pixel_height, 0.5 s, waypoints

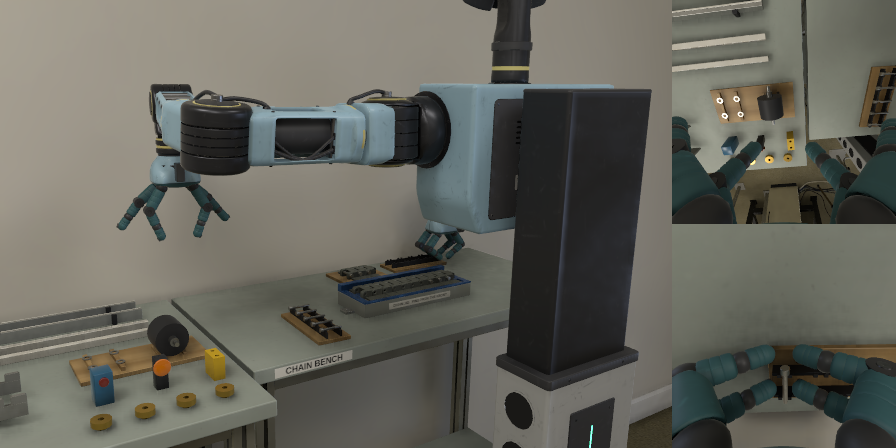R 280 472 1684, -3 100 4, -87 -1 -50, 13, tips 19 -15 109, 19 15 109, -19 15 109, -19 -15 109. L -281 262 1131, 0 100 0, 90 0 43, 112, tips 19 92 115, 19 -92 115, -19 -32 131, -19 31 132. Base. Camera 483, 0 22 98, 100 -1 0

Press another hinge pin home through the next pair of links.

R438261006500500500501t500500500i500501500m500500500r500500500 L176228221t500500500i500500500m500501500r500500500 B500500500
